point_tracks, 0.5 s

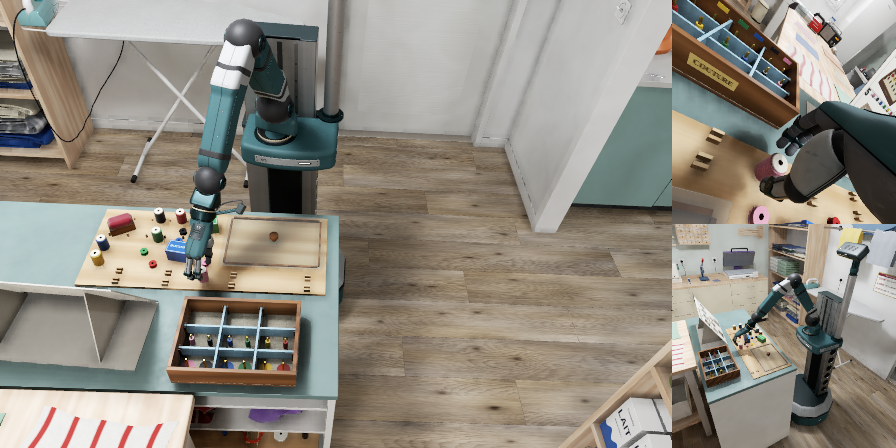R -348 115 1335, -7 71 70, -30 65 -70, 41, tips 15 19 124, 21 75 125, 4 75 125. Base. Camera 1133, 6 -68 -73
0: (196.6, 235.2, 1.251)
1: (207.6, 258.9, 1.356)
2: (196.5, 275.5, 1.314)
3: (0.015, 0.019, 0.124)
4: (0.021, 0.075, 0.125)
5: (0.004, 0.075, 0.125)
base: (0.000, 0.000, 0.000)

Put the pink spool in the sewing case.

0: (196.8, 236.2, 1.256)
1: (207.0, 261.0, 1.357)
2: (197.6, 275.1, 1.322)
3: (0.015, 0.025, 0.124)
4: (0.021, 0.071, 0.125)
5: (0.004, 0.070, 0.125)
base: (0.000, 0.000, -0.001)
